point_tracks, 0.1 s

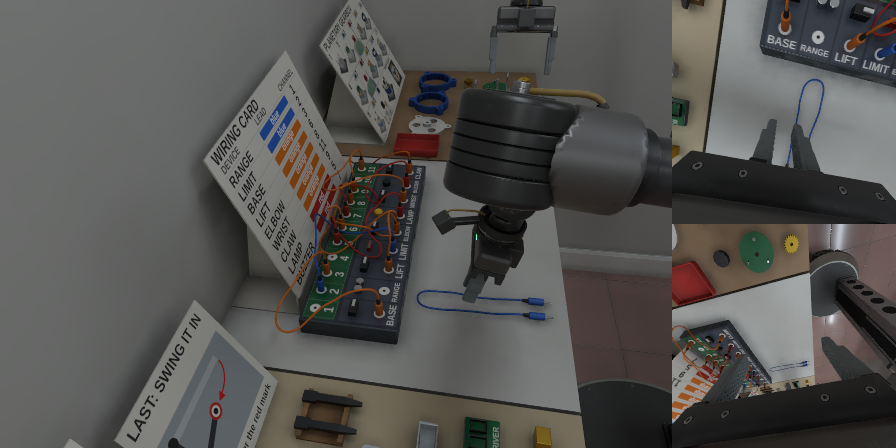R 389 -330 1151, -3 97 25, 97 8 -22, 100. L 218 104 880, -15 74 66, 22 -62 75, 22. Base. Camera 739, -8 -78 -63
0: (525.1, 6.8, 1.121)
1: (489.4, 66.7, 1.165)
2: (548.7, 67.9, 1.138)
10: (495.0, 233.3, 0.801)
11: (470.3, 278.2, 0.895)
12: (469.4, 296.5, 0.864)
base: (0.000, 0.000, 0.000)

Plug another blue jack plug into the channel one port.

0: (525.0, 6.8, 1.120)
1: (489.3, 66.8, 1.164)
2: (548.6, 67.9, 1.137)
10: (500.4, 231.9, 0.807)
11: (488.4, 279.1, 0.898)
12: (488.1, 297.5, 0.867)
